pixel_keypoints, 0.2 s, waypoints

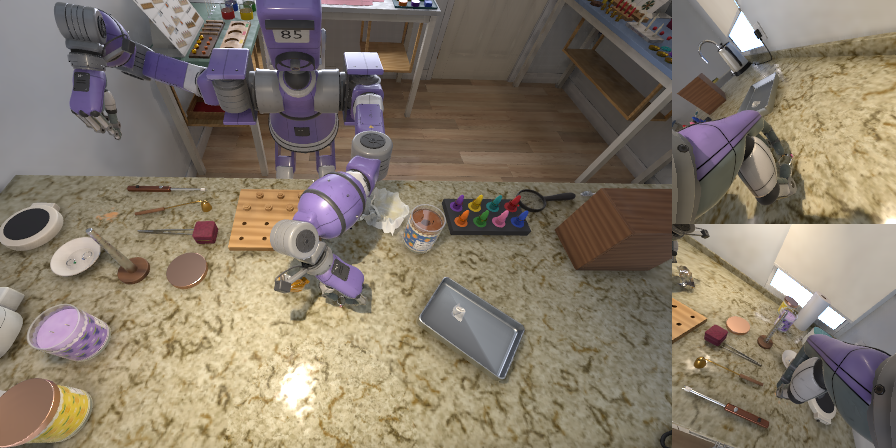R -530 -219 726, -4 58 82, -7 81 -58, 0, tips 13 42 124, 17 51 125, 6 45 63, -10 43 56. L 14 174 688, -4 58 82, -97 -22 11, 8, tips 18 -30 107, 18 -62 108, 6 -45 63, -10 -43 56. Base. Camera 694, 4 -58 -82

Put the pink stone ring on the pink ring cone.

R249293500t503513495i502487495m500499501r500499501 L531560458520596464529600464t500495498i501505498m500500500r500500500 B500500500
